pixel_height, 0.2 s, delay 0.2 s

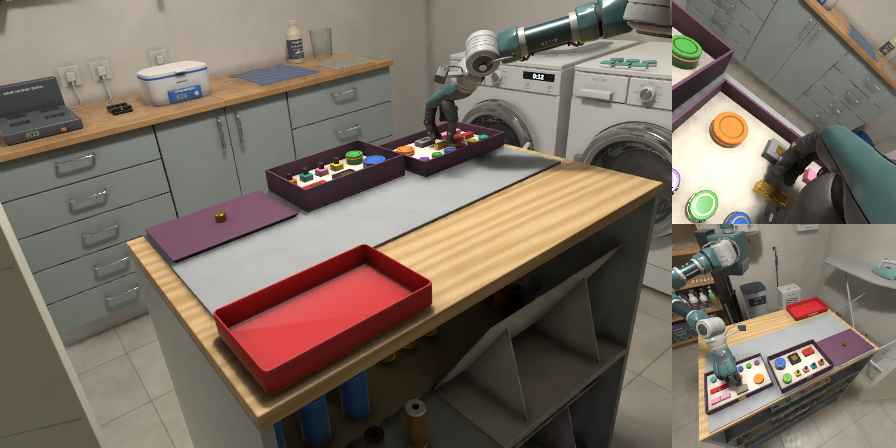R 214 393 1188, 1 100 0, -57 0 82, 25, tips 15 27 124, 24 67 125, 6 67 125, -10 40 66, -22 39 59. Base. Camera 449, -5 45 89, 99 10 0

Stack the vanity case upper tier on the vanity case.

R442141041500500500499t500500500i500500500m500499499r500500500l501500499 B500500500
